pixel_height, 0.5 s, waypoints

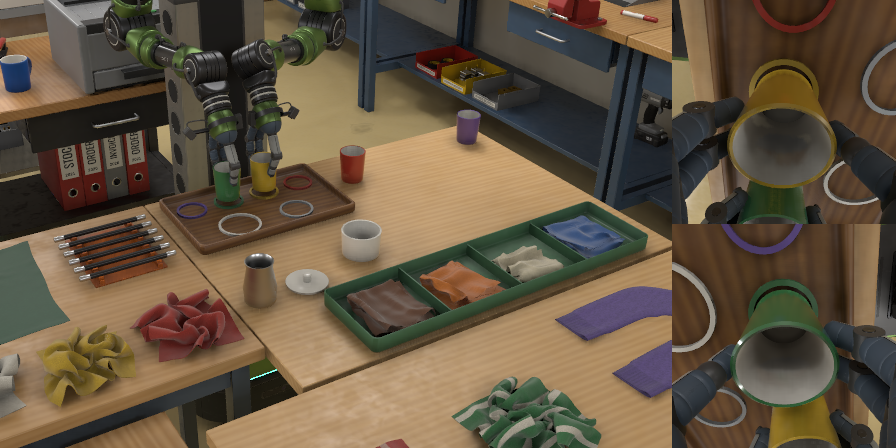R -229 921 1801, 6 100 3, -44 0 90, 51, tips 0 -35 145, 12 34 146, -12 33 146. L -151 922 1849, -6 100 -3, 52 0 -86, 52, tips 0 35 145, 12 -34 147, -12 -34 147. Base. Camera 1003, 1 50 86, 100 -1 0

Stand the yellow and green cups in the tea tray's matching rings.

R227175075500500500485t500513498i500488498m500490499 L263166074500500500486t500487498i500512498m500510499 B500500500
